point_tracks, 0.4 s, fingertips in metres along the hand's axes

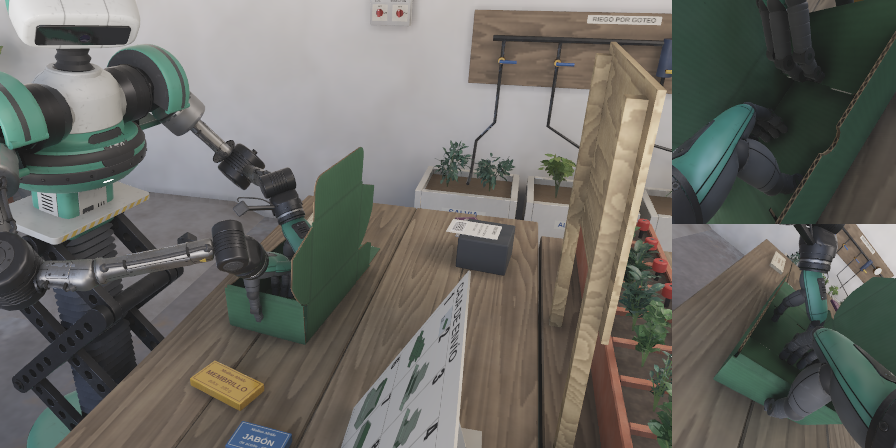R -124 144 1079, 6 85 52, 39 -50 77, 57, tips 15 8 124, 21 79 125, 4 80 125, -13 80 121, -27 82 111. L -69 128 1208, 1 92 40, -62 -31 72, 63, tips 15 -8 124, 21 -85 125, 4 -86 125, -13 -86 122, -28 -88 109. Base. Camera 1406, 0 -91 -41
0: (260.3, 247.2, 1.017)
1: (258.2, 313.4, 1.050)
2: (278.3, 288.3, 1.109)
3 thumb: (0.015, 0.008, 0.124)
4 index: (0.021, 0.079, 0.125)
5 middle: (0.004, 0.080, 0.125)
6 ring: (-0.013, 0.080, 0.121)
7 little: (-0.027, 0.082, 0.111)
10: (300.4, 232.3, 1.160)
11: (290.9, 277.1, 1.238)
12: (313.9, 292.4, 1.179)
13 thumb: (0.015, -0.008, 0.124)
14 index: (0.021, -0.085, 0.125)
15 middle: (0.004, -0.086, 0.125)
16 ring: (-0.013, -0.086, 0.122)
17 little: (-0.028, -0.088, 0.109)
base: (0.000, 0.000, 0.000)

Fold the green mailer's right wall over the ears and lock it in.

0: (266.8, 250.1, 1.037)
1: (259.2, 316.9, 1.052)
2: (276.3, 301.7, 1.107)
3 thumb: (0.015, 0.019, 0.124)
4 index: (0.021, 0.074, 0.125)
5 middle: (0.004, 0.077, 0.125)
6 ring: (-0.012, 0.074, 0.121)
7 little: (-0.028, 0.076, 0.109)
10: (300.9, 235.1, 1.164)
11: (291.1, 279.2, 1.242)
12: (314.3, 295.0, 1.183)
13 thumb: (0.014, -0.008, 0.125)
14 index: (0.022, -0.085, 0.125)
15 middle: (0.004, -0.087, 0.126)
